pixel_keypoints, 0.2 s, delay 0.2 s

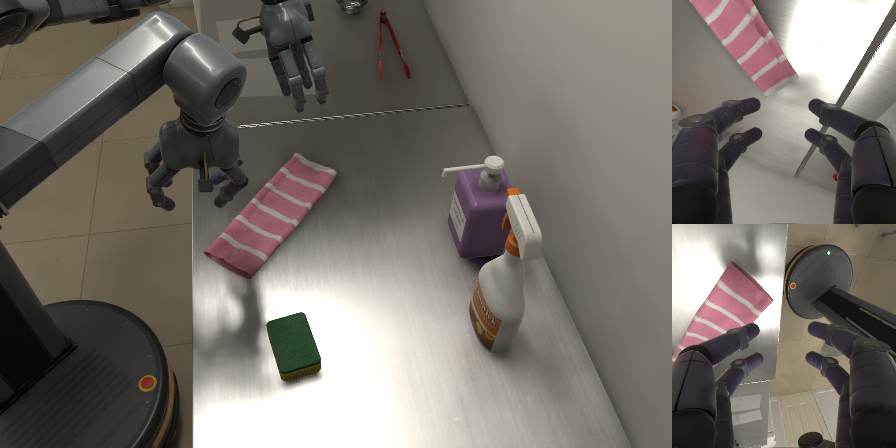R -229 -55 998, -26 48 84, -94 7 -33, 60, tips 22 -40 176, 22 40 176, -22 39 176, -22 -39 176. L -62 -250 1172, 21 77 60, -35 -52 78, 60, tips 22 40 176, 22 -39 176, -22 -40 176, -22 39 176. Camera 1791, 0 -65 -76

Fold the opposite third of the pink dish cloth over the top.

done
